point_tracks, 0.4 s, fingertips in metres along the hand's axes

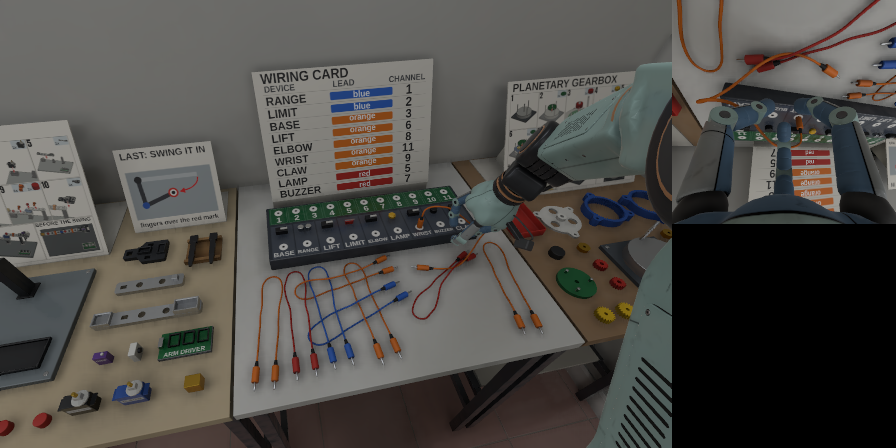R 268 14 695, -21 47 86, -97 -19 -13, 26, tips 0 -21 147, 19 11 147, -18 11 147. Base. Camera 598, 0 -70 -72
0: (495.7, 200.1, 0.592)
1: (469.9, 231.7, 0.698)
2: (450.1, 227.6, 0.692)
3 thumb: (0.000, -0.021, 0.147)
4 index: (0.019, 0.011, 0.147)
5 middle: (-0.018, 0.011, 0.147)
base: (0.000, 0.000, 0.000)

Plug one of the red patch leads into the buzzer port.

0: (497.5, 197.7, 0.596)
1: (479.1, 233.6, 0.696)
2: (460.8, 238.0, 0.684)
5 middle: (-0.018, 0.011, 0.146)
